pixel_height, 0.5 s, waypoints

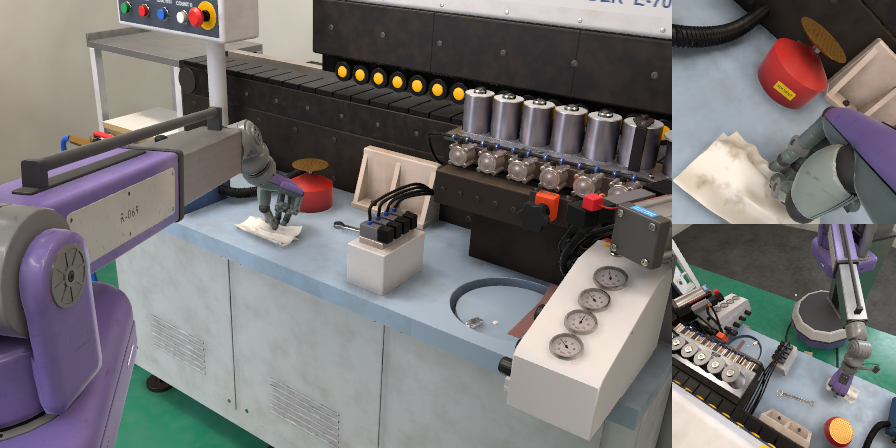R -112 619 1361, -3 100 -3, 67 4 74, 0, tips 16 44 119, 23 57 122, 6 55 121, -8 29 68, -17 30 59. Camera 669, 1 41 91, 100 -2 0

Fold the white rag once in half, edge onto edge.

R269206095499502500500t501511496i499492498m500494498r500500495l500500499
